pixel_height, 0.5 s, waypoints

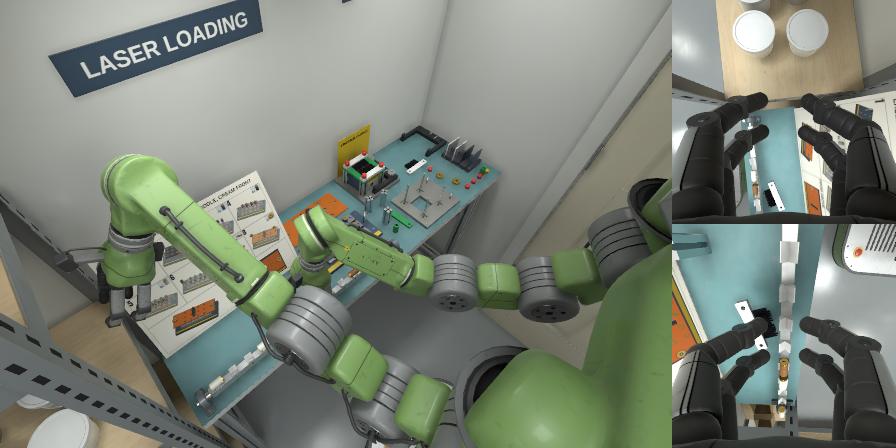R -67 785 394, -13 99 -8, 71 3 -70, 30, tips 19 -23 146, 18 23 147, -18 23 147, -18 -23 147. L -367 556 267, -41 87 -28, -57 0 82, 31, tips 18 23 147, 18 -23 147, -18 -23 147, -18 23 147. Base. Camera 874, 0 78 62, 100 0 0

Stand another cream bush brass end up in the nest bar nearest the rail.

R274333048483506513500t500500500i500500500m500500500r500501500 L120304317500500500500i500500500m500500500r500500500 B500500500
